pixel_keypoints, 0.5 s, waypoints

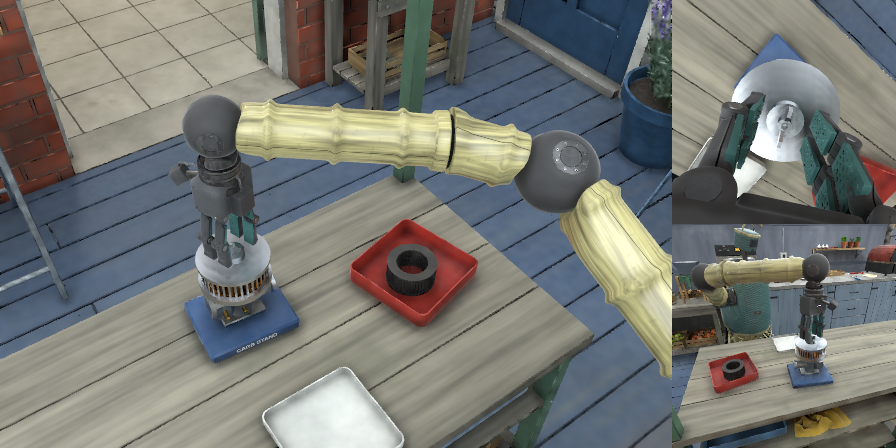R -171 28 1132, -1 71 71, 58 -57 58, 50. Base. Camera 1808, 0 -70 -71

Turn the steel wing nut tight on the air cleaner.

R387442501388532512400517491 B500500500
